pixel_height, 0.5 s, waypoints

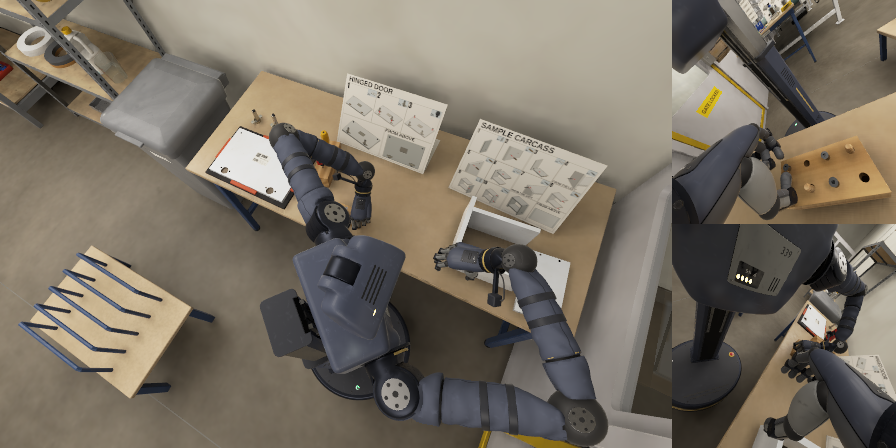R 225 976 265, 0 100 0, -91 0 42, 68, tips 15 5 124, 21 88 125, 4 88 125, -13 88 122, -28 90 109. L -54 1234 551, -1 100 -4, 21 4 98, 10, tips 17 -29 106, 18 -65 107, 6 -44 74, -10 -40 66, -21 -39 60. Base. Camera 1282, -10 91 40, 99 11 0

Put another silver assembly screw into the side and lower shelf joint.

R453270306500500500501t500500500i500501500m500500500r500500500l500500500 L357221038500500500501t500500500i500500500m499500500r500500501l500500501 B500500500
